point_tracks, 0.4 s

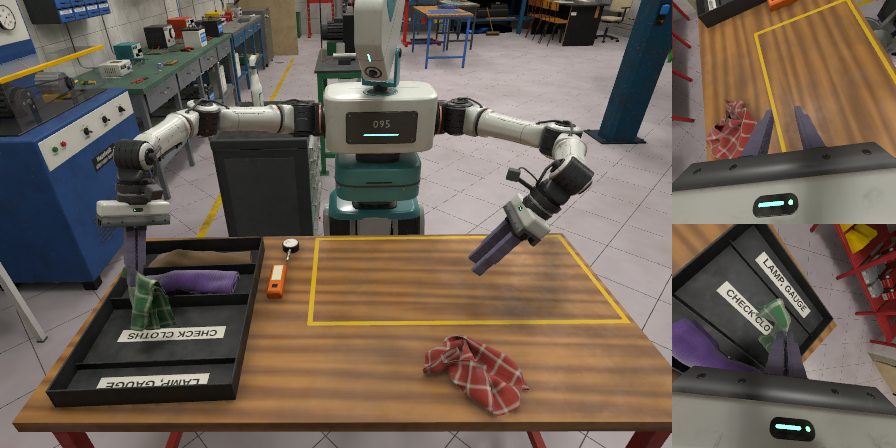R -423 117 869, -7 98 16, -75 5 -66, 3. L 317 87 924, -56 70 45, 15 -45 88, 40. Base. Camera 1535, -2 -85 -53
0: (133.7, 222.4, 0.849)
1: (140.1, 277.7, 0.877)
2: (128.1, 279.3, 0.861)
10: (516.7, 224.5, 0.870)
11: (474.4, 254.9, 0.951)
12: (478.5, 269.2, 0.898)
base: (0.000, 0.000, 0.000)

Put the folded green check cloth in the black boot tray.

0: (139.6, 223.6, 0.843)
1: (144.7, 278.3, 0.875)
2: (134.2, 278.9, 0.866)
10: (516.8, 224.5, 0.870)
11: (474.4, 254.9, 0.951)
12: (478.5, 269.2, 0.898)
